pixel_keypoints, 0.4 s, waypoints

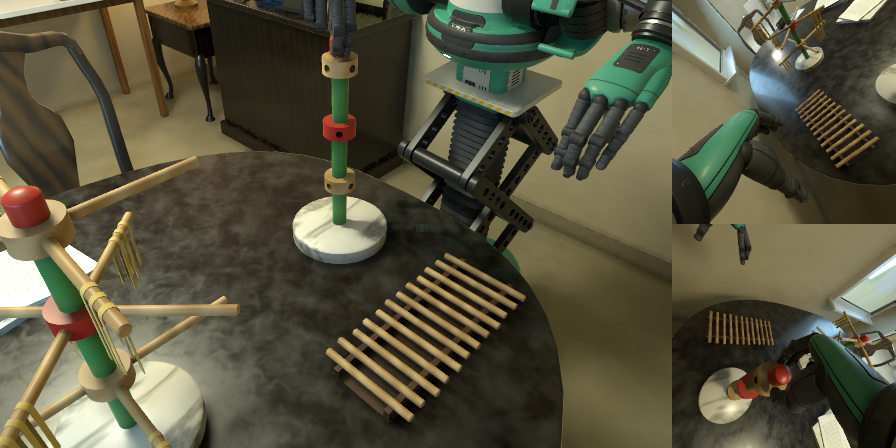R 4 -286 763, -1 79 62, 17 61 -77, 36, tips 15 21 124, 24 72 125, 6 72 125, -10 40 65, -22 40 58. L 328 -99 635, 0 79 61, 77 -39 50, 96, tips 15 12 123, 21 -106 124, 4 -106 125, -13 -107 122, -28 -104 102. Base. Camera 627, 0 -79 -61

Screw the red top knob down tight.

R502119500489224486513232512t500504500i500496500m500495500r500500501l501499501 L780250500 B500500500
